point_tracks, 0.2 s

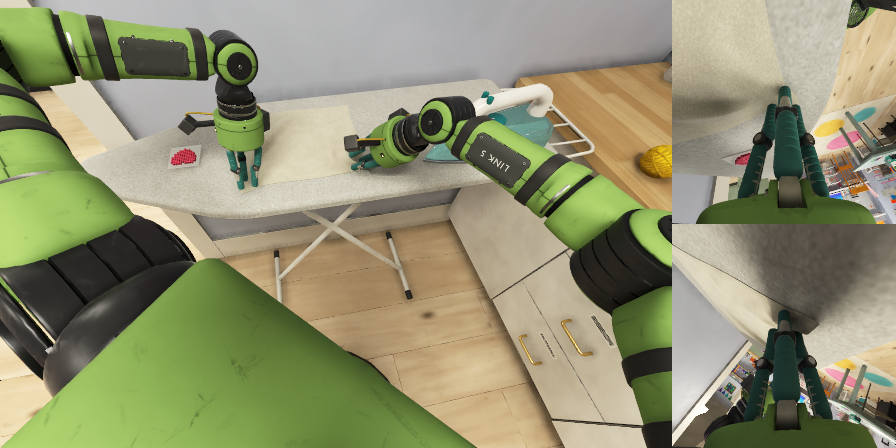R 49 -143 607, -51 6 86, 58 76 29, 20. L -190 -93 580, -13 70 70, 46 67 -58, 19. Camera 1331, 0 -55 -84
0: (394.7, 141.9, 0.504)
1: (352.0, 151.3, 0.602)
2: (361.9, 166.2, 0.613)
10: (239.0, 125.4, 0.495)
11: (248.2, 184.5, 0.568)
12: (243.1, 173.7, 0.591)

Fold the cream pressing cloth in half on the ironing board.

0: (393.2, 144.3, 0.508)
1: (352.0, 154.7, 0.606)
2: (360.0, 166.7, 0.616)
10: (241.6, 126.1, 0.500)
11: (249.8, 183.6, 0.576)
12: (245.7, 175.1, 0.594)
